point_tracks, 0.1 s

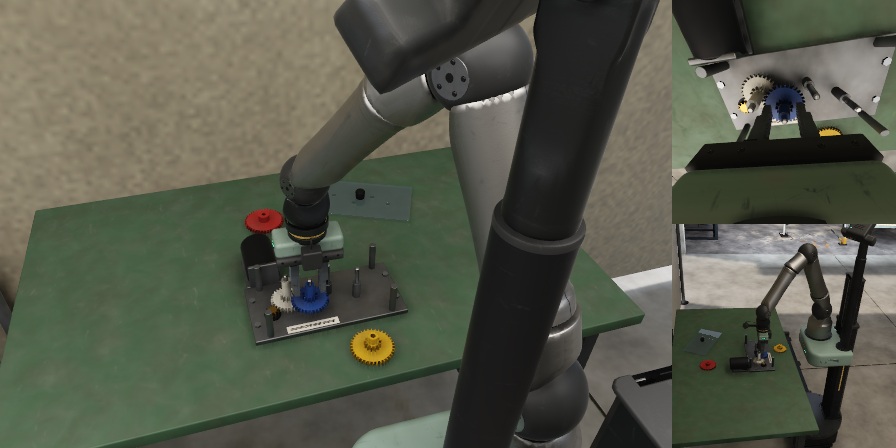R -47 108 978, 0 79 62, 97 -14 18, 34. Base. Camera 750, 0 -79 -62
0: (306.3, 231.6, 0.905)
1: (292.9, 287.5, 0.974)
2: (323.5, 282.6, 0.983)
base: (0.000, 0.000, 0.000)

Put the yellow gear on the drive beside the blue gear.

0: (306.0, 223.8, 0.895)
1: (292.4, 280.9, 0.964)
2: (323.4, 276.0, 0.973)
